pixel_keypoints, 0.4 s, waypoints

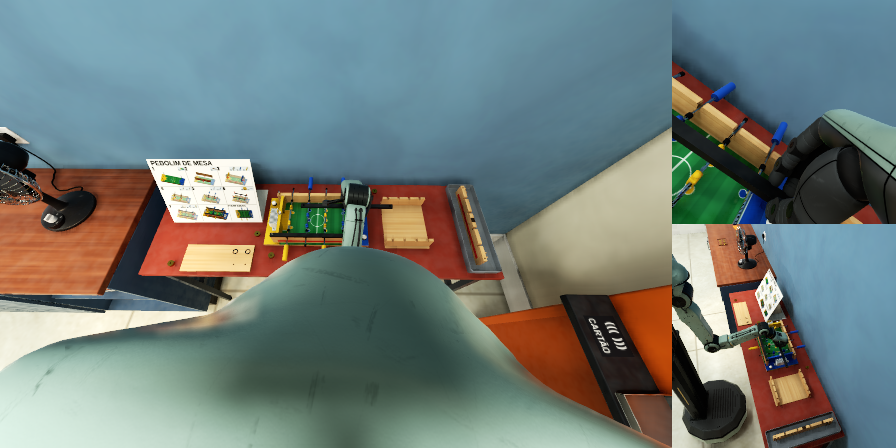R 45 -84 933, -1 47 88, 2 -88 47, 11, tips 19 38 149, 31 68 150, 8 68 150, -14 52 67. Base. Head 10 62. Camera 944, 0 -47 -88

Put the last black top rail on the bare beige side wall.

R480414564482444561482439554t502512497i499494498m500495498r500500500 B500500500 E500500
